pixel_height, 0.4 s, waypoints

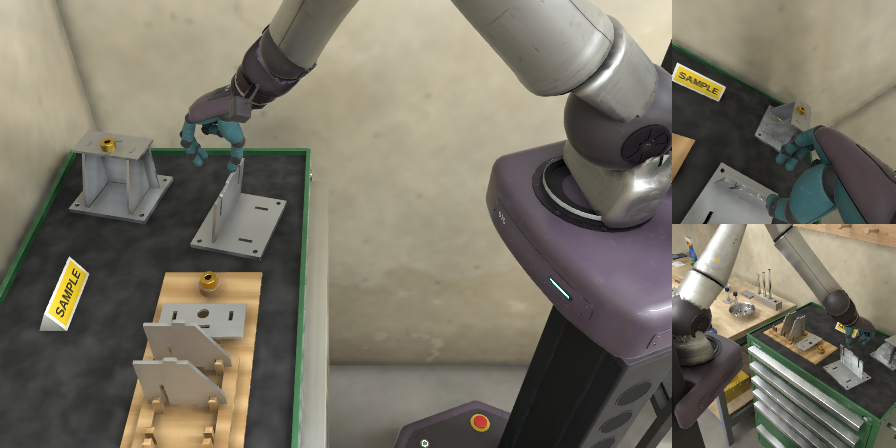R -183 585 757, -6 100 2, -95 -6 29, 38, tips 15 21 124, 24 73 125, 6 73 125, -10 40 66, -21 39 60. Base. Camera 720, 0 69 72, 100 0 0

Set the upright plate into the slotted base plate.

R220163129499496496492t500504500i500495500m500495500r500500499l500500500
